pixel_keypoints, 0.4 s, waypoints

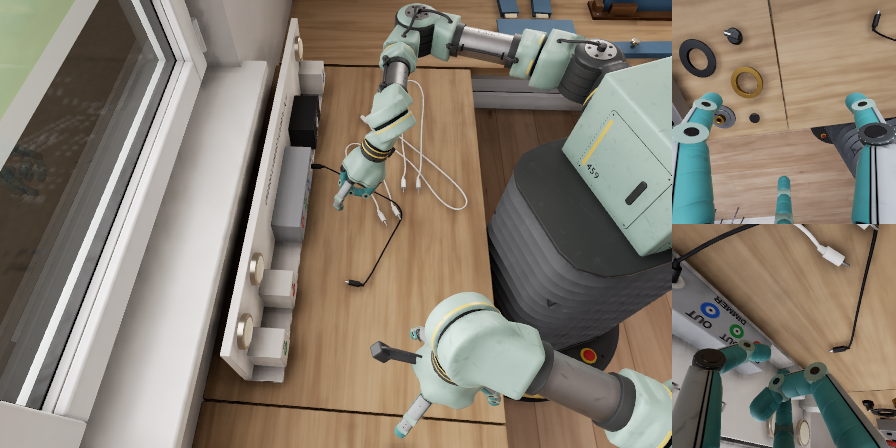R 26 -54 1026, -33 61 72, 33 79 -52, 31, tips 0 -25 140, -18 -10 95, -22 12 146. L 149 239 666, 4 51 86, -29 -82 50, 142, tips 0 82 147, 71 -41 147, -71 -41 147. Base. Camera 1690, -4 -51 -86

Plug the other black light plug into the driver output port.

R545494448518528455527560450t500499501i500500500m500500500 L613710499579663500622825499 B500500500
